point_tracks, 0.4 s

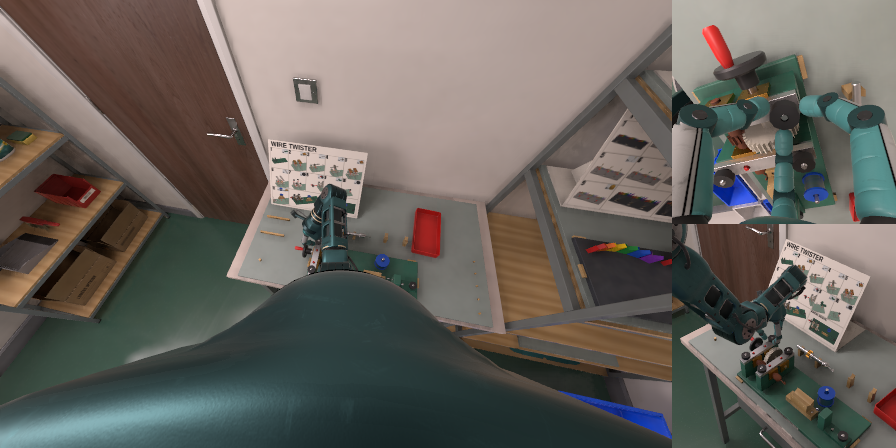R -67 63 869, 0 50 87, 86 -44 25, 32, tips 0 -24 151, 22 13 152, -20 12 151. Base. Camera 912, 0 -50 -87
0: (315.2, 223.8, 0.765)
1: (311.8, 242.2, 0.862)
2: (323.5, 236.1, 0.875)
3: (0.000, -0.024, 0.151)
4: (0.022, 0.013, 0.152)
5: (-0.020, 0.012, 0.151)
base: (0.000, 0.000, 0.000)

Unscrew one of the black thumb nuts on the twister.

0: (315.1, 223.9, 0.765)
1: (310.3, 240.9, 0.865)
2: (324.9, 237.6, 0.872)
3: (0.000, -0.027, 0.152)
4: (0.024, 0.014, 0.153)
5: (-0.022, 0.013, 0.152)
